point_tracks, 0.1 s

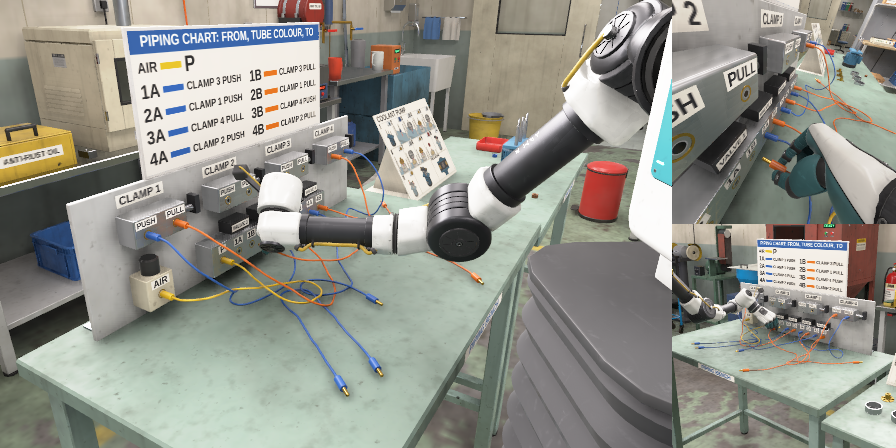R -139 50 1101, -42 73 54, 49 -32 81, 0, tips 17 36 125, 16 58 126, 7 45 63, -10 43 56, -22 42 51. Base. Camera 528, 1 -92 -38
0: (290.6, 204.5, 1.036)
1: (266.8, 248.4, 1.093)
2: (272.4, 245.0, 1.109)
3: (0.017, 0.036, 0.125)
4: (0.016, 0.058, 0.126)
5: (0.007, 0.045, 0.063)
6: (-0.010, 0.043, 0.056)
7: (-0.022, 0.042, 0.051)
base: (0.000, 0.000, 0.000)

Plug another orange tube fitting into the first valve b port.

0: (288.8, 202.7, 1.045)
1: (265.0, 247.5, 1.098)
2: (270.0, 243.9, 1.115)
3: (0.018, 0.048, 0.121)
4: (0.019, 0.044, 0.121)
